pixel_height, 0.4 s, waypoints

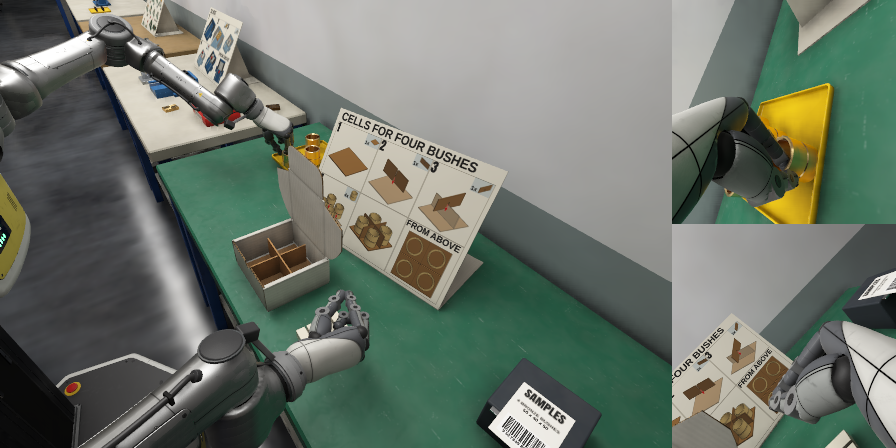R 16 479 397, 12 18 98, 99 0 -12, 0, tips 17 45 135, 18 56 136, 7 47 76, -11 44 68. L -165 573 1060, 7 95 30, -98 0 21, 0, tips 17 -43 133, 18 -57 135, 7 -47 71, -11 -45 63. Base. Camera 624, 0 63 78, 100 0 0

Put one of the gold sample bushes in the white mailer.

R344298145t501509497i501493497m500500495r500501496 L281147066500499500500t503473488i506528485m500499497r500499498 B500500500
